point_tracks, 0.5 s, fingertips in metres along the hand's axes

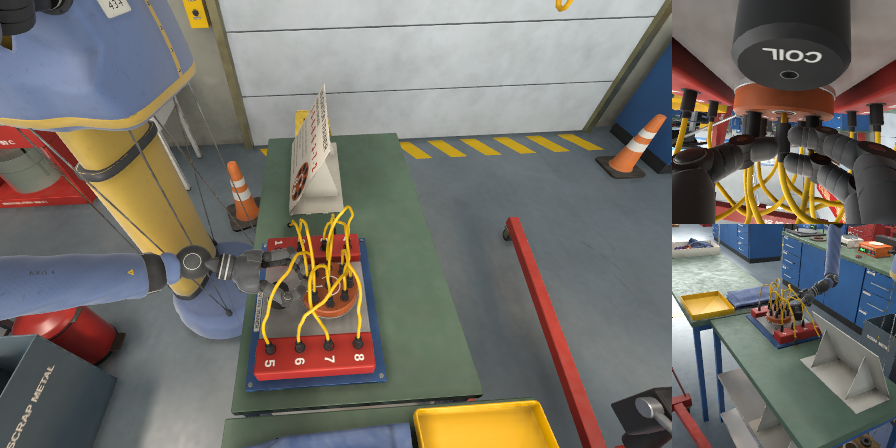R -73 136 788, 93 19 30, -6 -74 67, 7, tips 0 -17 160, 15 13 161, -15 11 159. Base. Camera 808, -1 -66 -75
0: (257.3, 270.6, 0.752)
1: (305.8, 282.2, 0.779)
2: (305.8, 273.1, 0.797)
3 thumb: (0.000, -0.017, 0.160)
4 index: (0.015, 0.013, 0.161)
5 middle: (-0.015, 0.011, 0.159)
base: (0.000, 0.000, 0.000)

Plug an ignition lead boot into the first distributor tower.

0: (257.7, 271.5, 0.754)
1: (306.1, 282.0, 0.784)
2: (306.1, 275.1, 0.797)
3 thumb: (0.000, 0.004, 0.145)
4 index: (0.015, -0.005, 0.151)
5 middle: (-0.015, -0.003, 0.151)
